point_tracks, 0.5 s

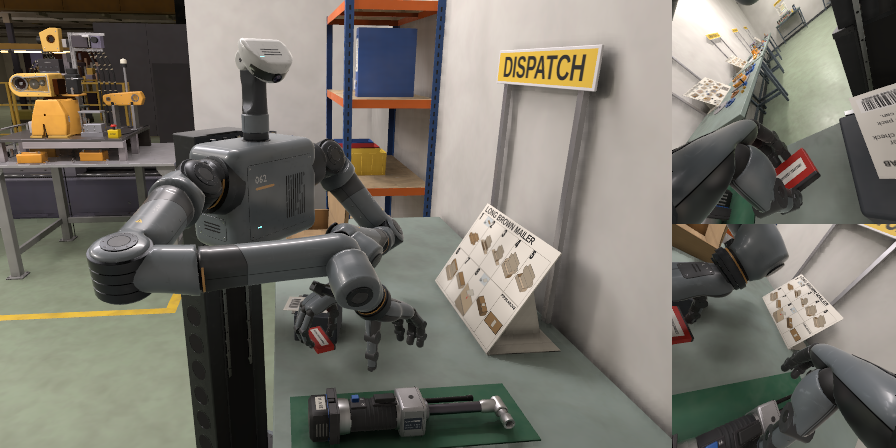R 100 235 904, 8 94 34, 67 -30 68, 88, tips 16 -5 124, 28 99 125, 6 99 125, -17 99 121. L -44 255 1115, -2 95 31, 92 -11 37, 40, tips 17 -16 124, 26 -72 125, 6 -72 125, -15 -72 121. Base. Camera 1522, 1 -95 -31
0: (385.5, 291.5, 0.863)
1: (370.5, 362.3, 0.868)
2: (404.8, 334.7, 0.941)
3: (0.016, -0.005, 0.124)
4: (0.028, 0.099, 0.125)
5: (0.006, 0.099, 0.125)
6: (-0.017, 0.099, 0.121)
10: (316.3, 286.0, 1.078)
11: (328.0, 330.4, 1.126)
12: (303.9, 335.4, 1.104)
13: (0.017, -0.016, 0.124)
14: (0.026, -0.072, 0.125)
15: (0.006, -0.072, 0.125)
16: (-0.015, -0.072, 0.121)
base: (0.000, 0.000, 0.000)

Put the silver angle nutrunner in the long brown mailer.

0: (384.3, 296.6, 0.851)
1: (381.6, 372.4, 0.840)
2: (383.2, 338.4, 0.941)
3: (0.017, -0.005, 0.124)
5: (0.006, 0.100, 0.125)
10: (316.3, 285.9, 1.078)
11: (325.1, 330.9, 1.124)
12: (306.8, 334.7, 1.107)
13: (0.018, -0.034, 0.121)
14: (0.025, -0.061, 0.123)
15: (0.006, -0.067, 0.123)
16: (-0.015, -0.069, 0.121)
